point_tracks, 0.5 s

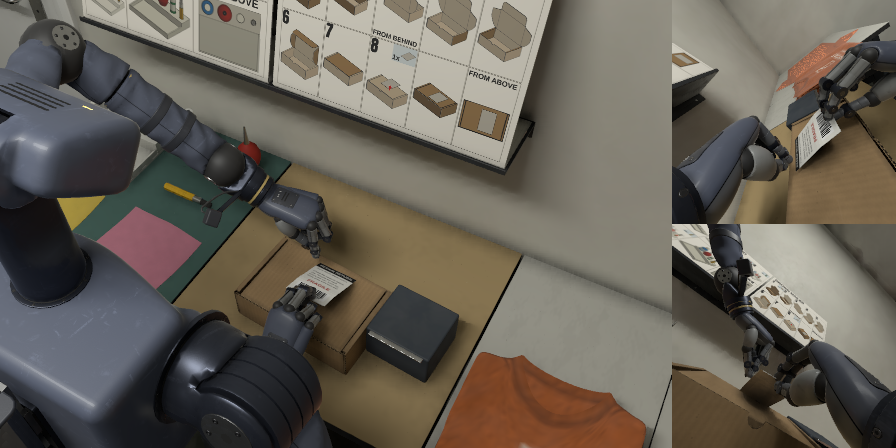R -51 124 1235, 45 -42 78, 13 -84 -53, 0, tips 16 43 124, 24 55 124, 6 55 123, -11 43 56, -22 42 51. L -37 48 1305, 34 70 63, -88 -1 48, 0, tips 7 -45 123, 18 -47 124, 6 -43 74, -10 -41 66, -21 -39 59. Base. Camera 1135, -2 -65 -76
0: (266.4, 337.1, 1.141)
1: (303.8, 302.4, 1.240)
2: (305.2, 292.9, 1.230)
3: (0.016, 0.043, 0.124)
4: (0.024, 0.055, 0.124)
5: (0.006, 0.055, 0.123)
6: (-0.011, 0.043, 0.056)
7: (-0.022, 0.042, 0.051)
10: (288.3, 201.5, 1.230)
11: (309.2, 250.5, 1.310)
12: (319.0, 250.8, 1.301)
13: (0.007, -0.045, 0.123)
14: (0.018, -0.047, 0.124)
15: (0.006, -0.043, 0.074)
16: (-0.010, -0.041, 0.066)
17: (-0.021, -0.039, 0.059)
base: (0.000, 0.000, 0.000)

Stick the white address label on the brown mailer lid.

0: (266.1, 340.6, 1.143)
1: (303.5, 305.6, 1.242)
2: (304.8, 296.2, 1.232)
3: (0.016, 0.048, 0.122)
4: (0.023, 0.052, 0.123)
5: (0.006, 0.053, 0.122)
7: (-0.022, 0.042, 0.052)
10: (293.5, 206.5, 1.224)
11: (314.2, 255.4, 1.304)
12: (324.1, 255.7, 1.295)
13: (0.015, -0.042, 0.125)
14: (0.017, -0.050, 0.125)
15: (0.006, -0.043, 0.073)
